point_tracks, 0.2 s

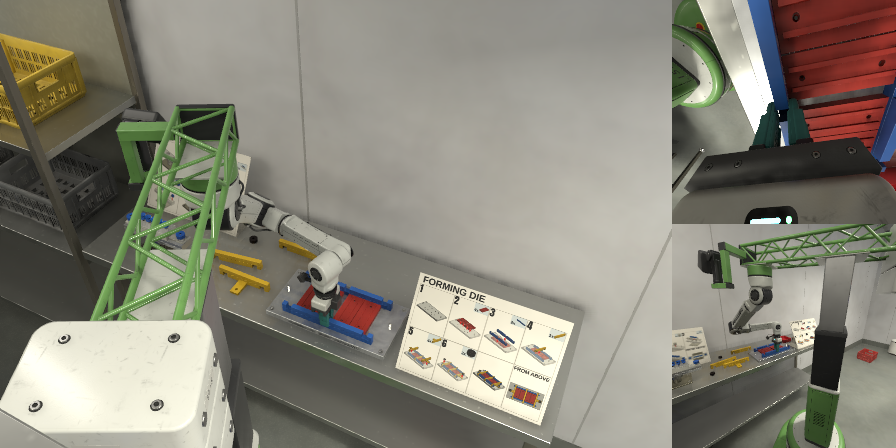R -29 294 1843, 2 76 65, 46 -59 67, 16. Base. Camera 1475, -1 -76 -65
0: (324.5, 291.9, 1.765)
1: (322.8, 322.6, 1.831)
2: (328.3, 314.5, 1.855)
base: (0.000, 0.000, 0.000)

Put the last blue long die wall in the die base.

0: (324.5, 292.2, 1.766)
1: (321.5, 324.3, 1.828)
2: (329.1, 313.1, 1.861)
